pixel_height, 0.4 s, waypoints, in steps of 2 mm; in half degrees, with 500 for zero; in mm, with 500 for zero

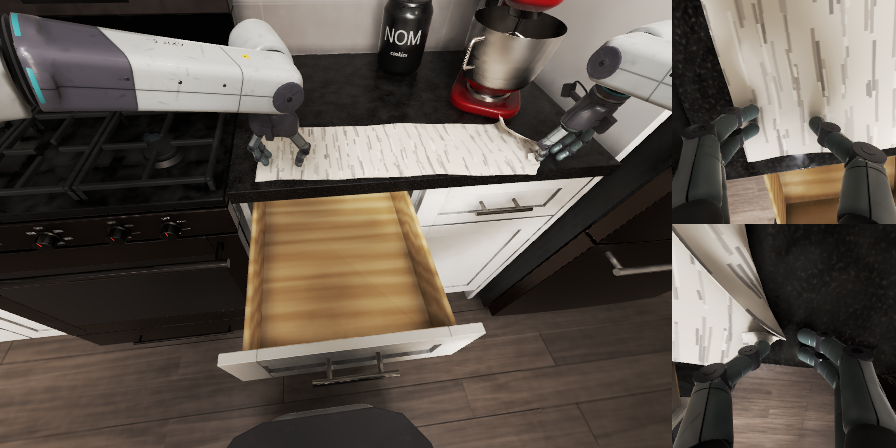R 512 420 522, 1 99 14, 96 -5 29, 30, tips 0 -24 145, 12 23 147, -12 23 147. L -112 422 490, -2 98 18, 99 4 -13, 55, tips 0 37 146, 12 -35 147, -12 -36 147. Camera 1354, 2 81 59, 100 -2 0

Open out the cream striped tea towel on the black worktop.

R566150468500500500501t500500500i500501499m500500500 L281159465500500501502t500502500i500500500m500500500
